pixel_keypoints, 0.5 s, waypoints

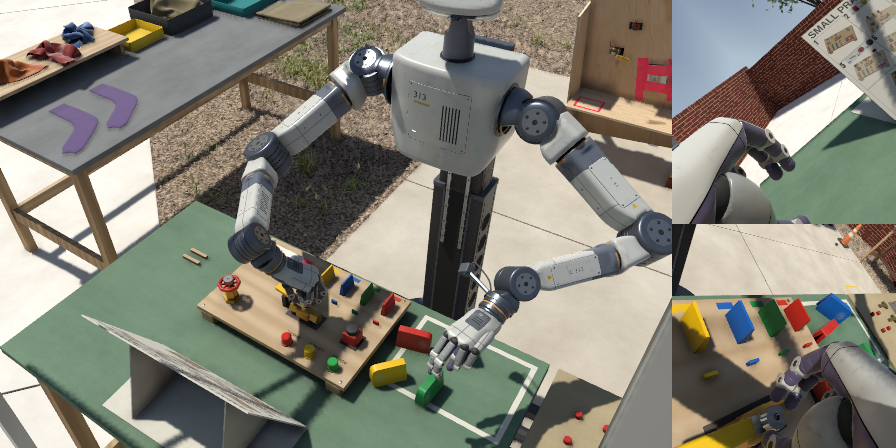R -75 175 1434, 2 76 65, 100 -4 2, 25, tips 14 27 124, 24 66 125, 6 67 125, -10 40 66, -22 40 58. L 213 284 1203, -35 88 32, 66 -1 75, 41, tips 15 -19 124, 24 -75 126, 7 -74 125, -10 -40 66, -22 -39 60. Base. Camera 2013, -3 -76 -65

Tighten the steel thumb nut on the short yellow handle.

R465557501461616496474605507t500500500m500500500r500500500l500500501 L631637500614708500598717500t500500500r500500500l500500500 B500500500
